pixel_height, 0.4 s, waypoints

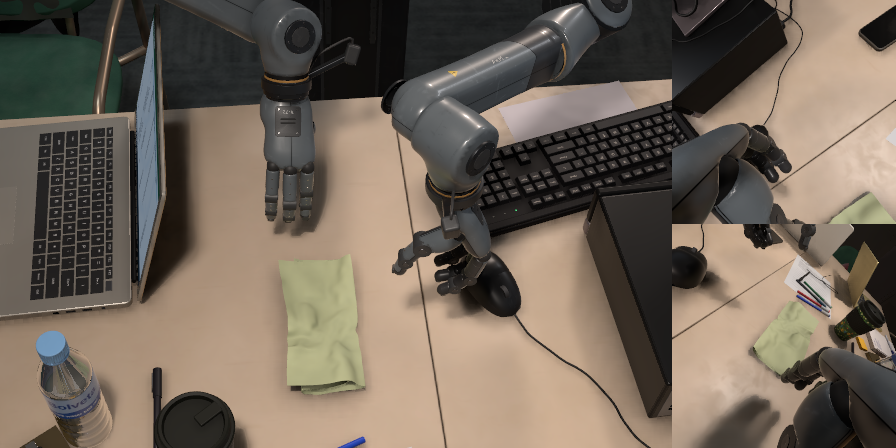R -57 1121 902, -8 99 15, 4 15 -99, 96, tips 17 -13 122, 29 102 125, 6 107 124, -18 107 121. L 110 1058 699, -56 82 -9, -82 -57 -7, 51, tips 16 -13 124, 27 -80 125, 6 -81 125, -16 -81 121. Camera 1202, 0 81 59, 100 0 0

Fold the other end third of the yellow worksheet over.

R287158137502500500499t500500500i500503499m500501500r500500500 L432260159500500500512t500507500i501493500m500493500r500493500
